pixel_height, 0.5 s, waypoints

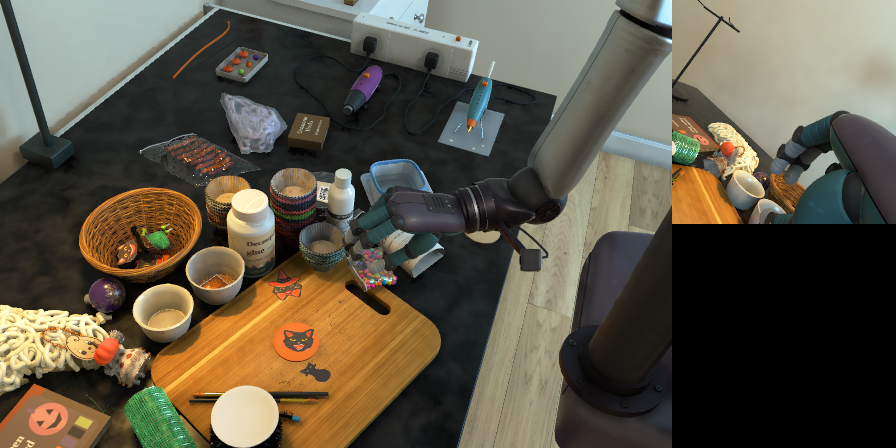R 77 607 550, -65 75 -11, -74 -66 -13, 28, tips 15 25 125, 24 69 125, 7 68 125, -10 40 66, -21 39 59. Camera 793, 4 70 71, 100 -6 0

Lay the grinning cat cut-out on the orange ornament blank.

done
